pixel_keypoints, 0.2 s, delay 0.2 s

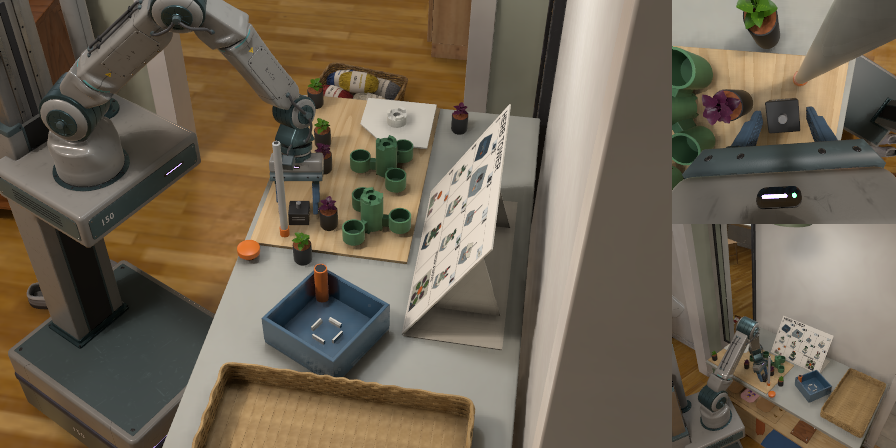R -81 -35 2013, 3 89 46, -100 0 6, 63. Camera 1399, -3 -72 -69

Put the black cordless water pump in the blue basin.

R460395498475471499449471498
